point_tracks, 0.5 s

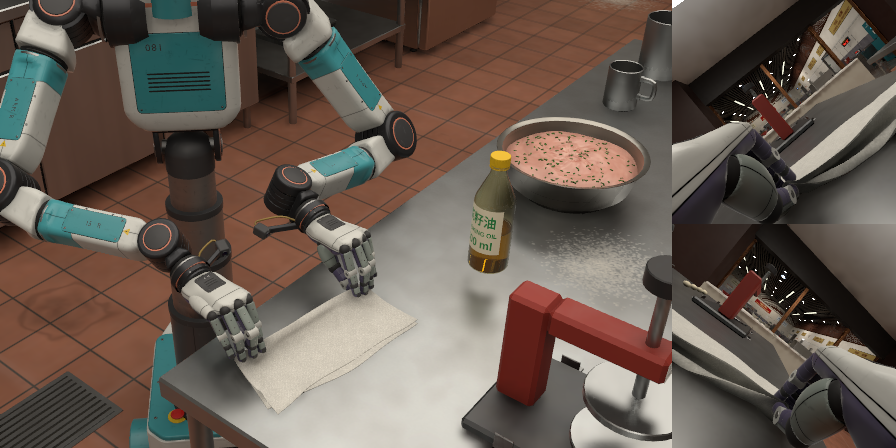R -127 189 1329, 40 91 12, 55 -14 -82, 0, tips 16 45 119, 21 60 122, 5 59 122, -12 54 119, -27 56 107. L 34 110 1449, 37 92 9, -55 14 82, 0, tips 15 -40 122, 21 -54 121, 3 -51 124, -12 -50 120, -27 -51 106. Camera 914, 1 -84 -55
0: (219.6, 275.6, 1.315)
1: (249.2, 346.1, 1.337)
2: (255.4, 345.9, 1.321)
3: (0.016, 0.045, 0.119)
4: (0.021, 0.060, 0.122)
5: (0.005, 0.059, 0.122)
6: (-0.012, 0.054, 0.119)
7: (-0.027, 0.056, 0.107)
10: (328.2, 222.3, 1.438)
11: (351.7, 289.0, 1.457)
12: (358.5, 288.0, 1.440)
13: (0.015, -0.040, 0.122)
14: (0.021, -0.054, 0.121)
15: (0.003, -0.051, 0.124)
16: (-0.012, -0.050, 0.120)
17: (-0.027, -0.051, 0.106)

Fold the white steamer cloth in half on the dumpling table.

0: (219.1, 275.2, 1.315)
1: (248.9, 345.7, 1.337)
2: (255.1, 345.4, 1.321)
3: (0.016, 0.049, 0.118)
4: (0.021, 0.051, 0.120)
5: (0.005, 0.057, 0.122)
7: (-0.027, 0.056, 0.108)
10: (327.8, 221.9, 1.438)
11: (350.3, 288.7, 1.459)
12: (359.2, 287.5, 1.438)
13: (0.015, -0.036, 0.122)
14: (0.021, -0.059, 0.122)
15: (0.005, -0.058, 0.122)
16: (-0.012, -0.059, 0.119)
17: (-0.027, -0.062, 0.108)
